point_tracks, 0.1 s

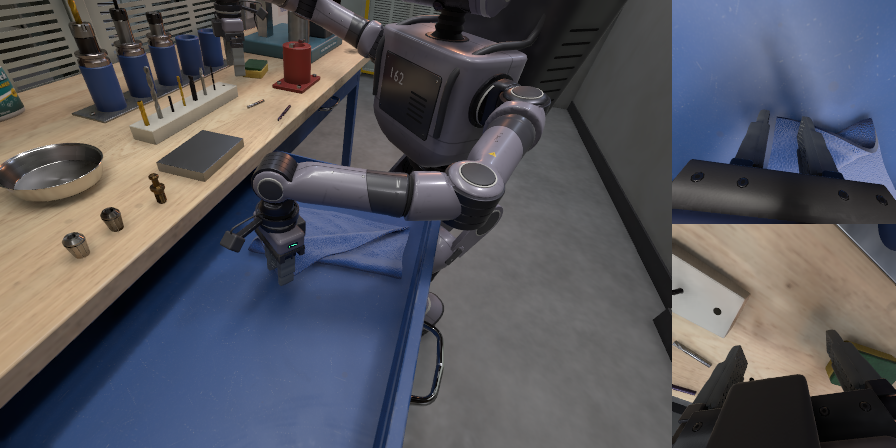R -290 -456 946, -6 75 66, -43 -62 66, 94. L -107 88 626, -8 75 65, -59 -57 58, 34. Camera 1260, 6 -75 -66
0: (228.4, 16.4, 0.867)
1: (239.3, 71.0, 0.908)
2: (230.3, 59.2, 0.983)
10: (277.2, 221.4, 0.548)
11: (272.5, 260.1, 0.641)
12: (286.2, 278.4, 0.610)

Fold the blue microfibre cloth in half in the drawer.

0: (228.4, 16.5, 0.867)
1: (239.3, 71.0, 0.908)
2: (230.3, 59.3, 0.983)
10: (278.0, 221.6, 0.549)
11: (273.1, 260.2, 0.642)
12: (286.9, 278.5, 0.611)
